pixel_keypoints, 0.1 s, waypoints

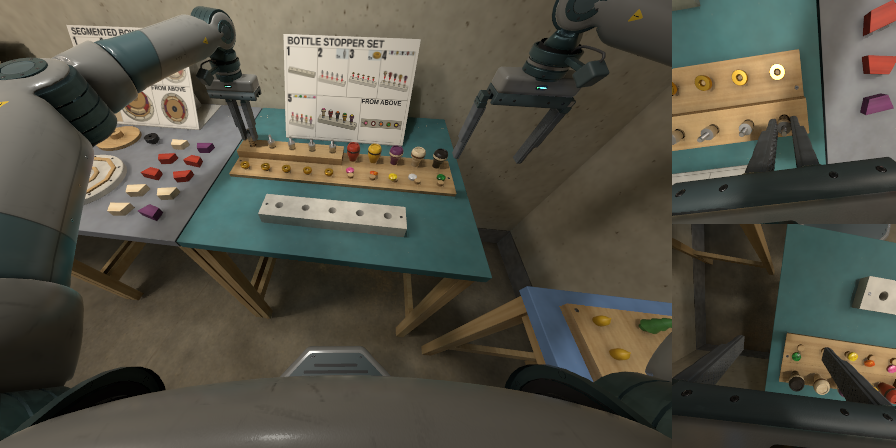R 353 -162 518, 0 59 81, -99 -10 7, 128. L -272 -279 706, 0 59 80, -99 -10 7, 21. Base. Camera 469, 0 -59 -80

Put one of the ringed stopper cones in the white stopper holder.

R684314502 L401305397412370411419370412 B500500500
